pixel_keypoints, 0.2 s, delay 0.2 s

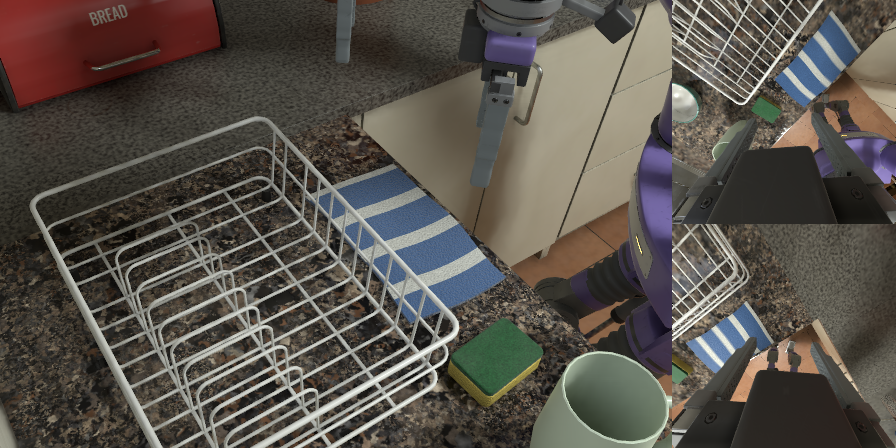R 13 -254 971, -4 69 72, 9 -71 69, 80. L 146 -79 713, -4 69 72, 20 -70 69, 80. Camera 725, 4 -69 -72

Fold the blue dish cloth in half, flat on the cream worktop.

R538164480539322483522257482 L671220500
